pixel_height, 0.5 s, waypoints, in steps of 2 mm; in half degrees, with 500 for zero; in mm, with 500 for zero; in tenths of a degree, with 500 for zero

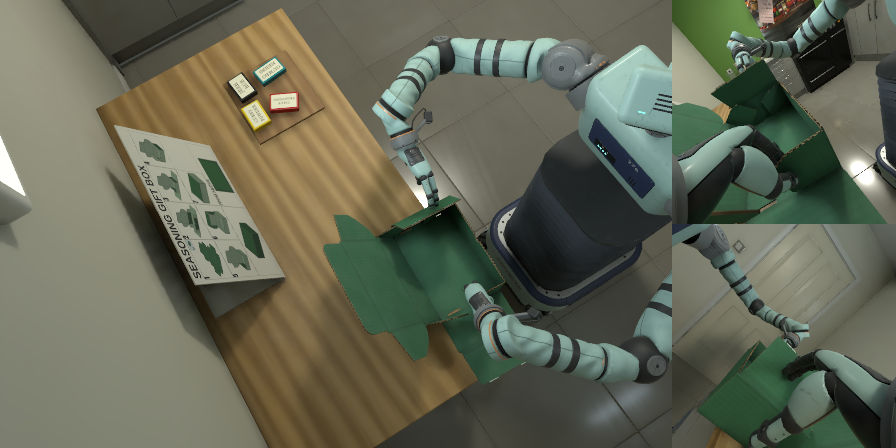R 104 1201 493, 17 88 -44, 31 -47 -83, 75, tips 13 -4 105, 18 82 106, 4 83 105. L 213 1266 262, 18 97 16, 57 3 -82, 0, tips 12 -31 104, 17 -41 104, 2 -43 105. Base. Camera 2190, -8 94 33, 100 9 0

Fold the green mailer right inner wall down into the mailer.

R430200493506500502501t500501500i500502499m500500500 L478296461500500499500t503484494i500507497m502509495 B500500500
